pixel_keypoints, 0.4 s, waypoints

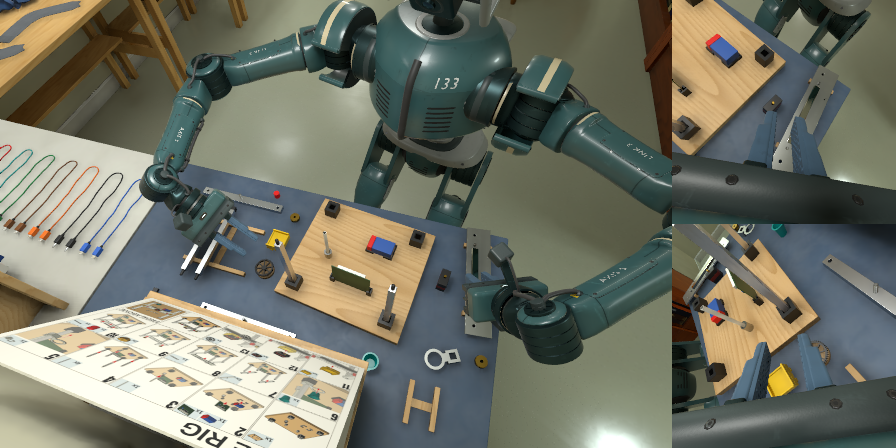R -193 42 778, 73 58 35, -62 78 -1, 30. L 255 100 646, -2 -15 99, 99 -12 0, 17. Base. Camera 805, -6 -51 -86

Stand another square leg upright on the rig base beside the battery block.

R356468508404511538388527552 L674619499651580500630583500 B500500500
